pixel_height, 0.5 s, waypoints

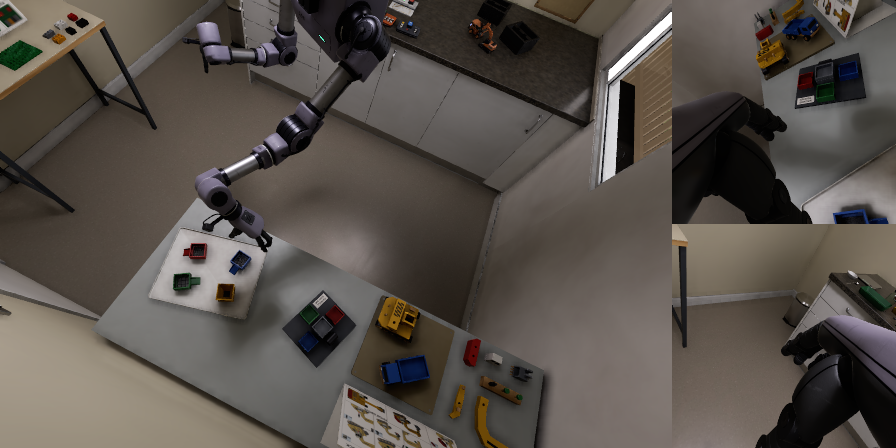R -408 1007 1208, -17 99 -2, -15 0 99, 96, tips 15 -12 123, 26 105 124, 5 106 125, -16 106 122, -40 102 103. L -142 1006 396, -10 99 -7, -96 -8 25, 96, tips 15 12 123, 26 -105 124, 5 -106 125, -11 -40 66, -27 -38 60. Base. Camera 1252, 13 90 43, 99 -14 0

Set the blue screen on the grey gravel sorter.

R206059244 L246235239464511508486t500490501i499509501m500510500r500501501l500500500 B500500500
